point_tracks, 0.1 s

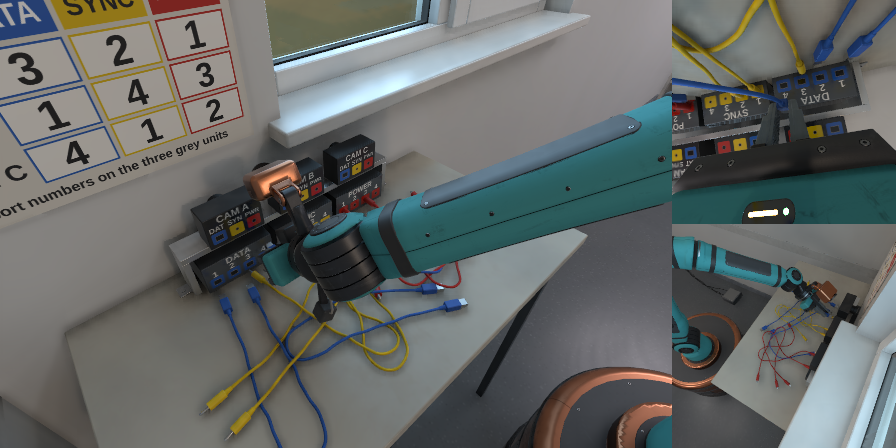R -100 46 610, -50 4 87, -77 44 -46, 14. Camera 506, -3 -75 -66
0: (306.8, 252.3, 0.506)
1: (284.7, 245.3, 0.617)
2: (267.9, 254.9, 0.602)

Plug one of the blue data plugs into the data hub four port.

0: (304.6, 263.5, 0.526)
1: (280.4, 257.1, 0.635)
2: (270.8, 262.7, 0.626)
